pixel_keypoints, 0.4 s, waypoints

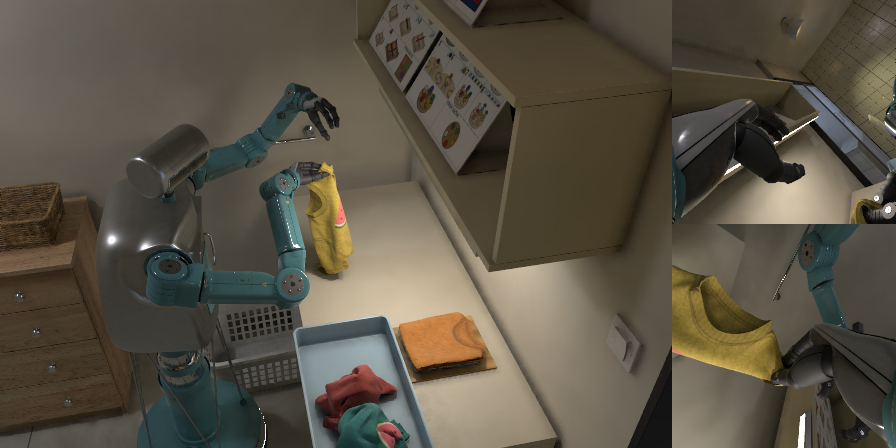R -38 -153 1838, 89 -7 46, -42 -53 73, 0, tips 15 39 126, 19 53 126, 4 48 126. L -18 -272 1779, 45 86 -25, -25 39 89, 51, tips 15 -14 124, 21 -80 125, 4 -80 125. Base. Camera 1378, -3 -80 -60

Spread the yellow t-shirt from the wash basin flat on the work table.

R451421497489424496487419496t502523491i501485494m501493496 L467297517480356517488333516t500502500i500499500m500499500 B500500500
